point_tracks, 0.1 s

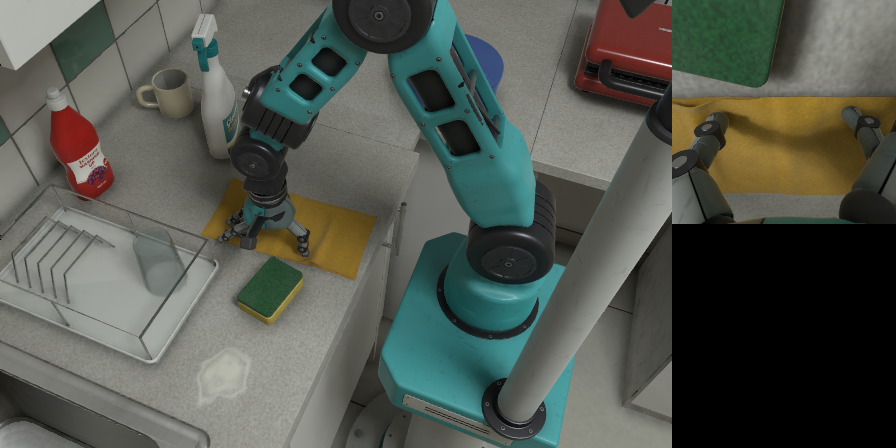R -103 33 1019, 0 63 78, -97 -20 16, 88, tips 0 -52 121, 19 86 109, 0 51 122, -19 86 109. Camera 833, 0 -62 -78
0: (267.3, 195.6, 0.925)
1: (304.4, 249.7, 1.010)
2: (242.9, 236.3, 1.027)
3: (0.000, -0.052, 0.121)
4: (0.019, 0.086, 0.109)
5: (0.000, 0.051, 0.122)
6: (-0.019, 0.086, 0.109)

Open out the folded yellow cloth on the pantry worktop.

0: (264.3, 193.2, 0.928)
1: (300.6, 248.0, 1.012)
2: (241.1, 233.2, 1.031)
3: (0.000, -0.049, 0.122)
4: (0.019, 0.087, 0.109)
5: (0.000, 0.052, 0.122)
6: (-0.019, 0.087, 0.109)
